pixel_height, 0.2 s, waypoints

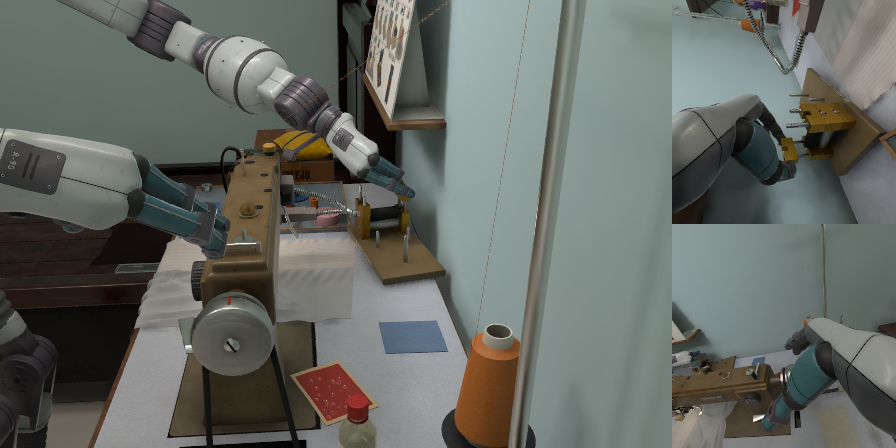R -185 241 536, 14 71 69, 98 0 -20, 119, tips 21 -14 152, 30 130 154, 6 130 155. L 116 438 1138, 78 61 15, -24 7 97, 24, tips 22 -27 153, 22 -88 155, 9 -55 79. Base. Camera 547, -1 41 91, 100 2 0

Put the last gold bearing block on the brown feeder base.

R140224306t500500500i500500500m500500500 L399194089500500500485t501484497i502516497m500500500 B500500500
